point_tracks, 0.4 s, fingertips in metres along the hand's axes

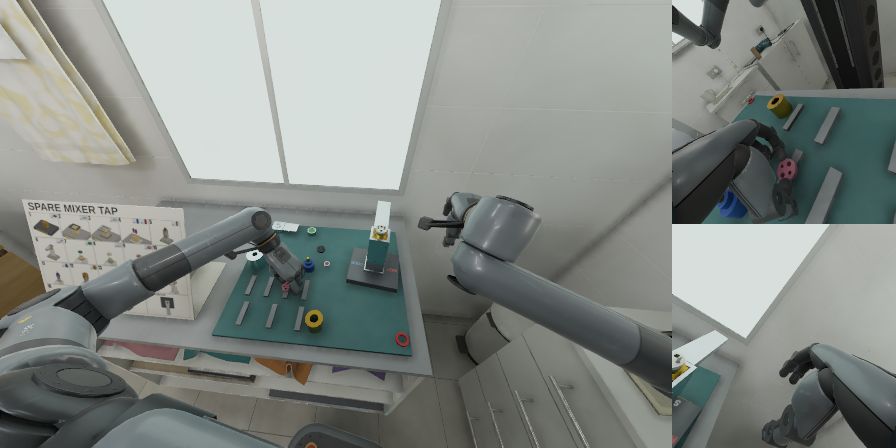R 263 6 518, 12 49 86, 34 -84 43, 65, tips 17 6 123, 27 87 125, 6 88 124, -13 41 67. L -138 183 659, 1 73 68, -84 -37 41, 12, tips 17 -26 107, 26 -65 108, 6 -44 71, -13 -41 62. Base. Head 15 43. Camera 598, 0 -74 -68
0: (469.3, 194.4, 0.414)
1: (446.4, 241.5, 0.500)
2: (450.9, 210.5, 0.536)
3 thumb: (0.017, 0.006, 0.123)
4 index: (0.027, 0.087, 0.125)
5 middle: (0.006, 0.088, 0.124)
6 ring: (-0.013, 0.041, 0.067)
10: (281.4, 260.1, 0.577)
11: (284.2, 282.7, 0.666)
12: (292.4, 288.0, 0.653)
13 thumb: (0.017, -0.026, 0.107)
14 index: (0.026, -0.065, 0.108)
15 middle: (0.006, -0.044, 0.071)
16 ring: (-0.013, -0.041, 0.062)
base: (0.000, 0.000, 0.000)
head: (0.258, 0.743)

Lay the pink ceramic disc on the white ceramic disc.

0: (469.3, 194.4, 0.414)
1: (446.4, 241.5, 0.500)
2: (450.9, 210.4, 0.536)
3 thumb: (0.017, 0.006, 0.124)
6 ring: (-0.013, 0.041, 0.066)
10: (281.1, 259.2, 0.575)
11: (285.5, 283.1, 0.661)
12: (290.6, 286.4, 0.653)
13 thumb: (0.017, -0.031, 0.106)
14 index: (0.025, -0.057, 0.106)
15 middle: (0.006, -0.044, 0.067)
16 ring: (-0.013, -0.041, 0.058)
